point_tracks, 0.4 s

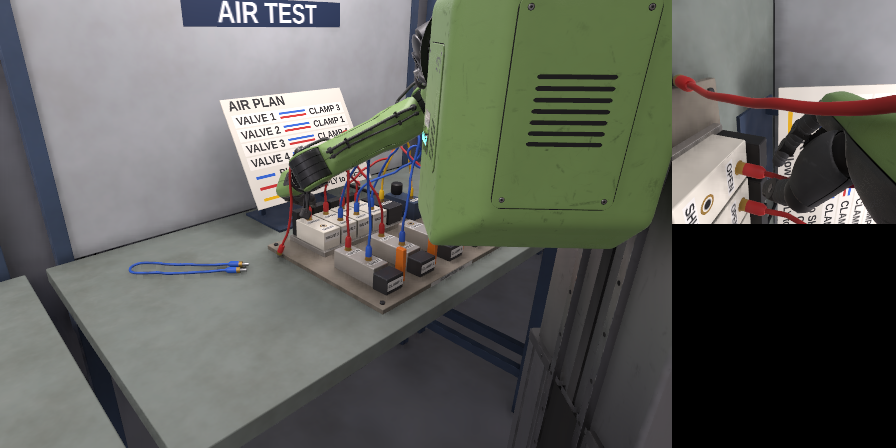R -69 -55 1094, 39 28 88, -88 -18 45, 1, tips 20 33 124, 21 64 126, 6 33 91, -12 74 122. Base. Camera 1361, 0 -92 -39
0: (281.5, 181.8, 0.988)
1: (309.9, 200.6, 1.089)
2: (302.5, 199.3, 1.098)
3: (0.020, 0.033, 0.124)
4: (0.021, 0.064, 0.126)
5: (0.006, 0.033, 0.091)
6: (-0.012, 0.074, 0.122)
base: (0.000, 0.000, 0.000)

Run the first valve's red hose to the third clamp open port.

0: (280.1, 181.5, 0.969)
1: (309.0, 201.1, 1.069)
2: (301.6, 199.7, 1.078)
